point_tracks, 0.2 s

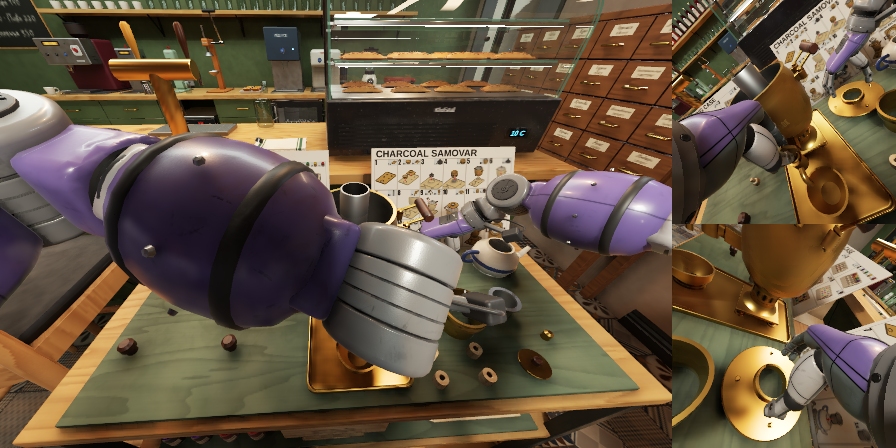R 232 88 561, 0 80 60, -94 -20 27, 80, tips 15 -1 124, 23 94 126, 6 94 125, -10 40 66. L 36 107 350, -3 71 70, 6 70 -71, 0, tips 16 -38 124, 17 -54 126, 7 -45 63, -10 -43 55. Base. Head -8 37. Camera 478, 0 -80 -60
0: (441.3, 219.6, 0.488)
1: (449.2, 263.2, 0.548)
2: (407.3, 253.5, 0.574)
3: (0.015, -0.001, 0.124)
4: (0.023, 0.094, 0.126)
5: (0.006, 0.094, 0.125)
6: (-0.010, 0.040, 0.066)
10: (368.4, 240.9, 0.266)
11: (359.2, 297.3, 0.343)
12: (357.5, 285.6, 0.358)
13: (0.016, -0.038, 0.124)
14: (0.017, -0.054, 0.126)
15: (0.007, -0.045, 0.063)
16: (-0.010, -0.043, 0.055)
base: (0.000, 0.000, 0.000)
head: (-0.139, 0.647)

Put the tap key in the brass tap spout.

0: (441.4, 219.6, 0.488)
1: (449.2, 263.1, 0.547)
2: (407.3, 253.5, 0.574)
3: (0.015, 0.000, 0.124)
10: (368.3, 242.1, 0.267)
11: (359.1, 298.2, 0.344)
12: (357.4, 286.2, 0.359)
13: (0.018, -0.049, 0.120)
14: (0.018, -0.043, 0.121)
